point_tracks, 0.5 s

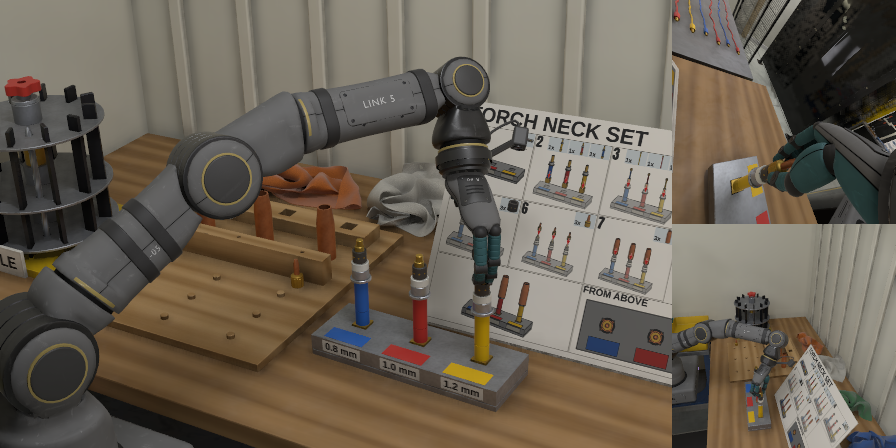R 171 55 1308, 5 89 44, 8 44 -90, 10, tips 12 27 104, 18 51 106, 4 50 105. Base. Camera 792, -5 -89 -45
0: (482.6, 176.3, 1.255)
1: (479.1, 264.0, 1.322)
2: (484.1, 276.4, 1.295)
3: (0.012, 0.027, 0.104)
4: (0.018, 0.051, 0.106)
5: (0.004, 0.050, 0.105)
base: (0.000, 0.000, 0.000)

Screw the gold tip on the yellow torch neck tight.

0: (459.7, 182.7, 1.245)
1: (469.9, 263.9, 1.320)
2: (485.6, 276.8, 1.291)
3: (0.012, 0.024, 0.105)
4: (0.018, 0.053, 0.106)
5: (0.004, 0.053, 0.105)
